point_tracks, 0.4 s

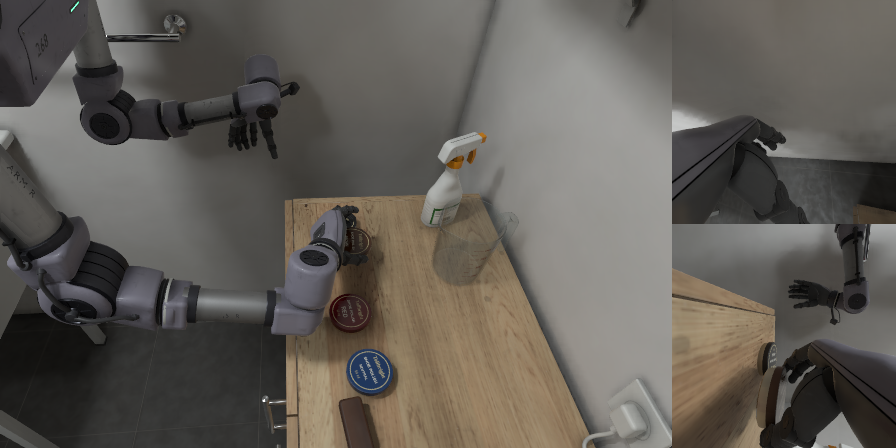R 31 36 856, 65 12 75, -45 -73 50, 70, tips 15 4 125, 25 91 125, 5 87 125, -14 85 122, -36 85 110. L -189 -191 1092, 11 83 54, 64 35 -68, 96, tips 15 12 123, 26 -105 124, 5 -106 125, -16 -106 122, -40 -102 103. Camera 712, 4 -68 -73
0: (308.9, 235.3, 0.766)
1: (361.6, 258.5, 0.834)
2: (340.3, 224.4, 0.879)
3: (0.015, 0.004, 0.125)
4: (0.025, 0.091, 0.125)
5: (0.005, 0.087, 0.125)
6: (-0.014, 0.085, 0.122)
7: (-0.036, 0.085, 0.110)
10: (250.2, 101.1, 1.027)
11: (273.1, 153.2, 1.052)
12: (249.1, 142.6, 1.131)
13: (0.015, 0.012, 0.123)
14: (0.026, -0.105, 0.124)
15: (0.005, -0.106, 0.125)
16: (-0.016, -0.106, 0.122)
17: (-0.040, -0.102, 0.103)

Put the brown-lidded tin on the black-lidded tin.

0: (302.9, 207.3, 0.797)
1: (352.1, 227.9, 0.871)
2: (334.2, 202.2, 0.908)
3: (0.016, 0.016, 0.125)
4: (0.024, 0.079, 0.125)
7: (-0.036, 0.086, 0.110)
10: (250.3, 101.0, 1.027)
11: (273.2, 153.2, 1.052)
12: (249.2, 142.5, 1.131)
